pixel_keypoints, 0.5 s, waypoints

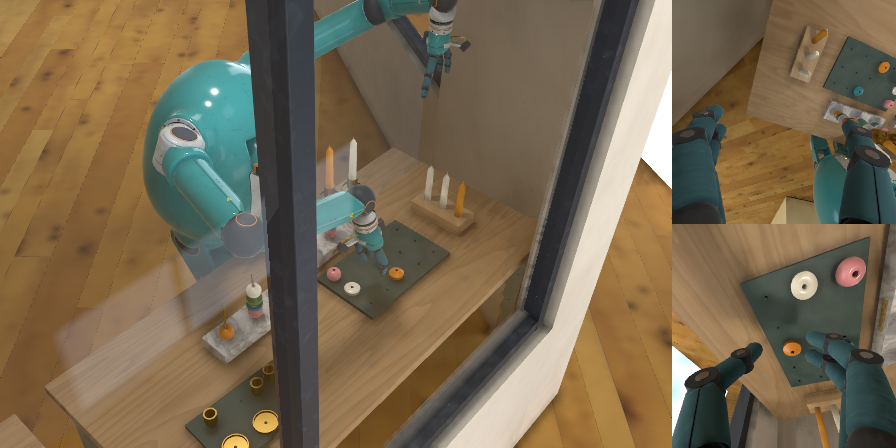R 97 97 1851, 18 65 74, -54 -57 62, 48, tips 0 -33 146, 12 33 147, -12 32 147. L 269 -393 1999, -1 75 67, -44 60 -67, 126, tips 0 75 145, 12 -74 147, -12 -74 147. Base. Camera 1432, 1 -75 -67

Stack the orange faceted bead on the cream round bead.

R552498530566557527550531529t500500500i500500500m500499500 L601224500587303500606266500 B500500500
